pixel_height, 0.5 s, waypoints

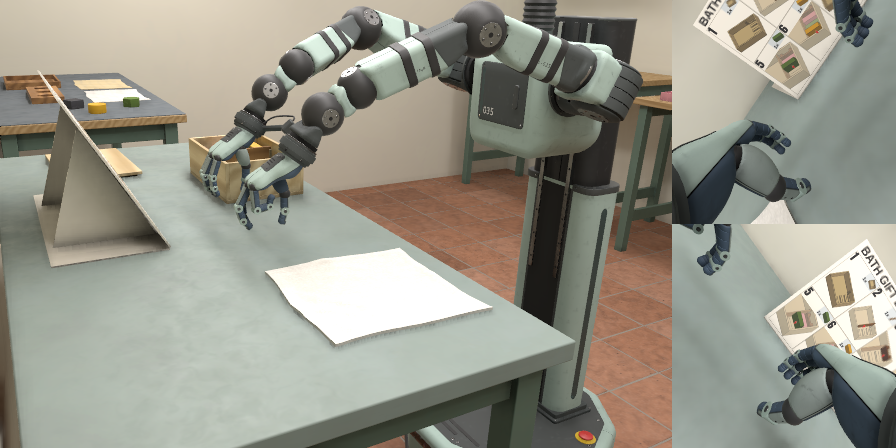R -198 358 1184, 1 100 -1, -84 0 -54, 45, tips 13 11 105, 17 68 105, 3 68 105, -11 68 102. L -112 359 1013, 0 100 0, 94 0 35, 46, tips 12 -10 105, 20 -69 105, 5 -68 105, -8 -34 55. Base. Camera 423, 1 34 94, 100 -2 0

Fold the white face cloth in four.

R229188066500500500501t500500500i500500500m500500500r500500500 L265219063500500500499t500499500i500500500m500500500r500499500 B498597500
